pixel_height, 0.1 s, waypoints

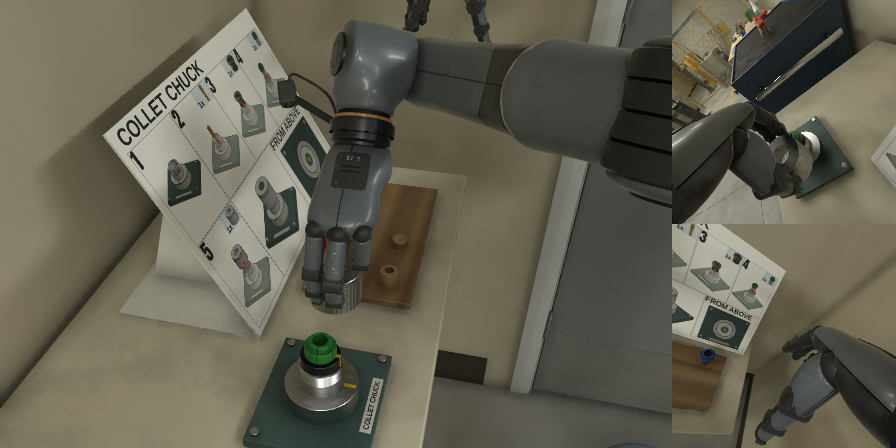R 161 339 946, 0 100 0, -83 0 56, 96, tips 17 -13 122, 29 106 124, 6 107 125, -18 107 121. L -5 447 530, 0 100 0, 20 0 98, 50, tips 16 -14 124, 27 -80 125, 6 -81 124, -14 -42 57. Camera 588, 0 59 81, 100 1 0

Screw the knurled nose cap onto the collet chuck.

R447031250 L324287142500474500486t502480497i499511499m500510498r500501501
